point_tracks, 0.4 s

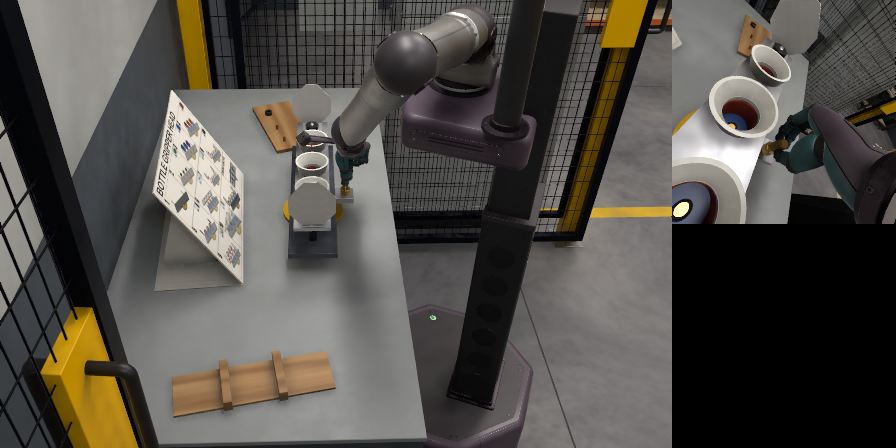R 25 -113 1599, 2 75 66, 6 -66 74, 7, tips 15 34 124, 23 59 125, 7 54 124, -10 43 56, -22 42 51. Base. Camera 1033, 0 -77 -63
0: (344.6, 134.6, 1.520)
1: (345.0, 179.7, 1.589)
2: (345.6, 172.7, 1.610)
3: (0.015, 0.034, 0.124)
4: (0.023, 0.059, 0.125)
5: (0.007, 0.054, 0.124)
6: (-0.010, 0.043, 0.056)
7: (-0.022, 0.042, 0.051)
base: (0.000, 0.000, 0.000)

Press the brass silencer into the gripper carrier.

0: (343.8, 134.1, 1.522)
1: (344.4, 178.2, 1.594)
2: (344.8, 173.1, 1.609)
3: (0.018, 0.057, 0.115)
4: (0.021, 0.044, 0.118)
5: (0.006, 0.045, 0.120)
6: (-0.010, 0.044, 0.056)
7: (-0.021, 0.041, 0.051)
